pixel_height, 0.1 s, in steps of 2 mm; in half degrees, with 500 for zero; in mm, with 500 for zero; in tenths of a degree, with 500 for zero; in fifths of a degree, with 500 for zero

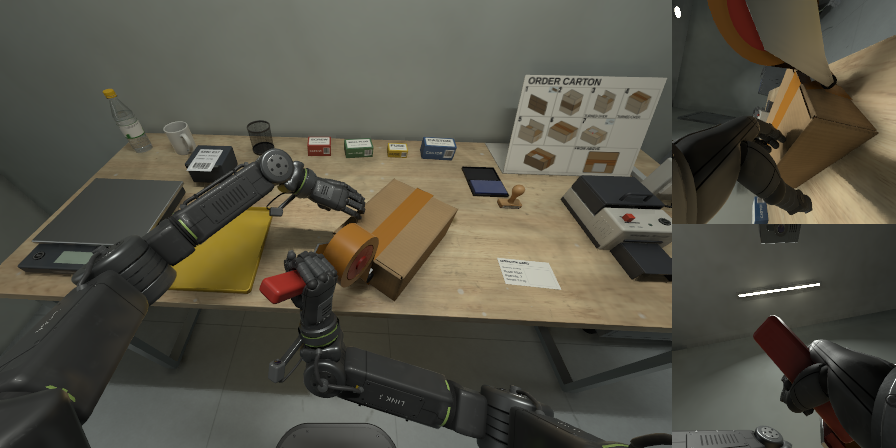R -76 327 230, -59 -36 72, 51 -86 -2, 0, tips 9 45 90, 20 28 69, 3 27 68, -7 20 68, -17 33 84. L 18 463 448, 35 85 39, -89 17 43, 72, tips 13 3 104, 18 -82 106, 3 -81 105, -11 -82 103, -23 -83 89. Base. Head 0 49. Camera 1453, 0 75 66, 100 0 0

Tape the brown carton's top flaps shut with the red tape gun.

R286250562500500498500t498521481i500497494m502496499r500500499l501500500 L342212491501500503485t500500500i503509501m500501500r500500500l500500500 B500500500 E500500
